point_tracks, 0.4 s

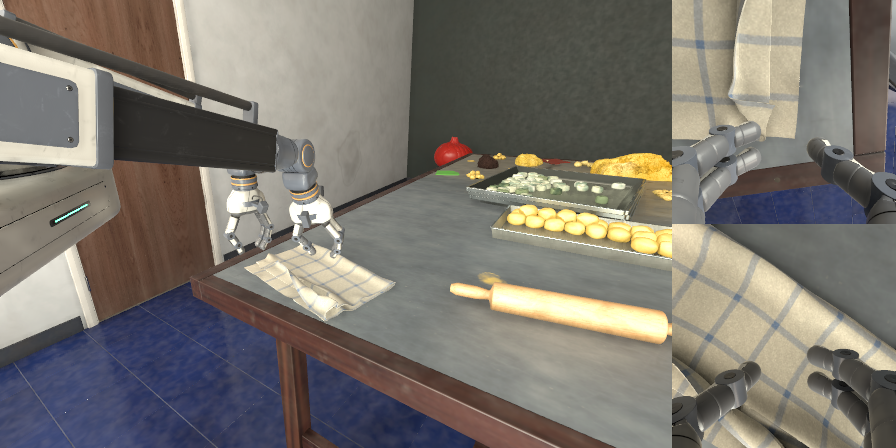R -31 59 819, 21 78 59, 96 -4 -28, 36, tips 0 -27 146, 12 26 146, -12 26 147. L -212 53 872, 0 93 36, -75 24 -61, 36, tips 0 27 146, 12 -26 147, -12 -26 147. Camera 404, -3 -94 -34
0: (308.8, 206.8, 0.748)
1: (310.5, 248.6, 0.827)
2: (333.0, 248.0, 0.811)
3: (0.000, -0.027, 0.146)
4: (0.012, 0.026, 0.146)
5: (-0.012, 0.026, 0.147)
10: (245.1, 198.0, 0.829)
11: (239.6, 247.4, 0.855)
12: (259.7, 241.2, 0.889)
13: (0.000, 0.027, 0.146)
14: (0.012, -0.026, 0.147)
15: (-0.012, -0.026, 0.147)

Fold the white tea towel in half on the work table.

0: (308.8, 229.4, 0.771)
1: (311.0, 266.8, 0.852)
2: (332.6, 267.4, 0.835)
4: (0.012, 0.025, 0.147)
10: (246.6, 215.5, 0.842)
11: (241.4, 263.5, 0.869)
12: (261.1, 256.6, 0.903)
13: (0.000, 0.026, 0.146)
15: (-0.012, -0.025, 0.147)
